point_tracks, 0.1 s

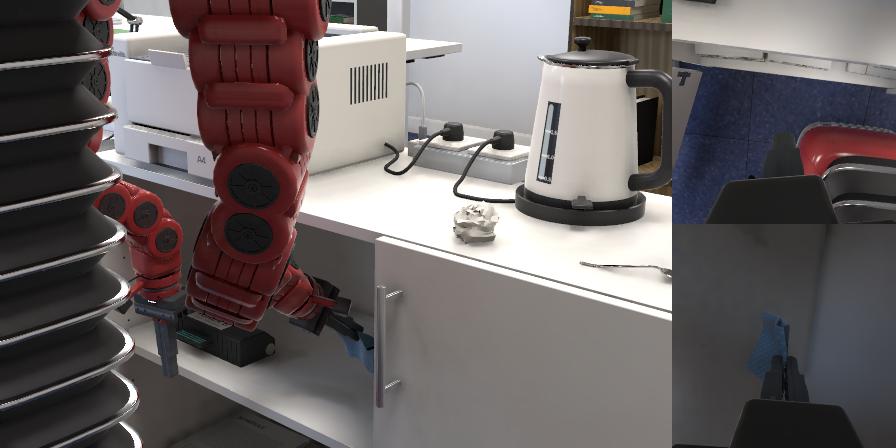R 30 177 1558, 54 42 73, 42 -89 20, 3. L -266 231 1513, 5 93 36, 86 15 -49, 0. Camera 1180, 0 -96 -29
0: (312.5, 304.4, 1.471)
1: (350.2, 336.6, 1.556)
2: (355.8, 324.2, 1.561)
10: (160.4, 299.9, 1.469)
11: (174.0, 368.7, 1.508)
12: (164.3, 365.9, 1.517)

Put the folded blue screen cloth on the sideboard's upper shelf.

0: (316.0, 319.3, 1.480)
1: (353.3, 349.3, 1.567)
2: (358.2, 338.3, 1.571)
10: (160.5, 300.0, 1.469)
11: (174.0, 368.8, 1.508)
12: (164.3, 366.0, 1.518)
